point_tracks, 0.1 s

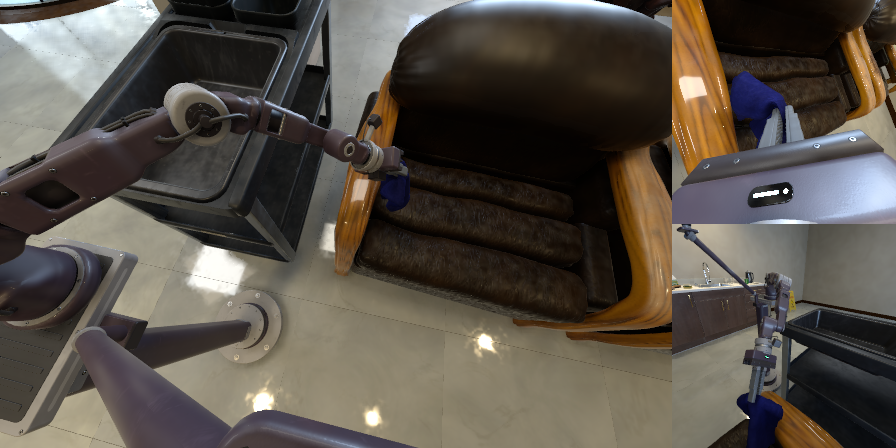R 185 -150 643, 68 3 73, 73 6 -68, 9. Camera 1360, 0 -36 -93
0: (376.8, 160.8, 0.556)
1: (395.1, 171.2, 0.653)
2: (404.3, 170.2, 0.633)

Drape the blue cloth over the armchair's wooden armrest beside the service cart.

0: (365.1, 165.1, 0.589)
1: (382.3, 176.0, 0.690)
2: (389.7, 175.4, 0.674)
